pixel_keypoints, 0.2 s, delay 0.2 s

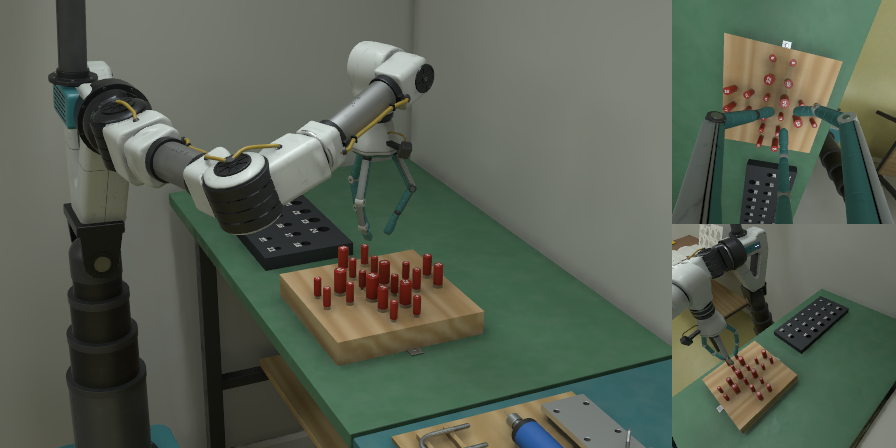R 67 9 1911, 0 91 40, -100 4 -8, 34, tips 0 -23 199, 20 12 200, -21 11 200. Base. Camera 1819, 0 -92 -40

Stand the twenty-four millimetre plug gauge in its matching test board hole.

R538396496550492496523494496t500501500i500500500m500500500 B500500500
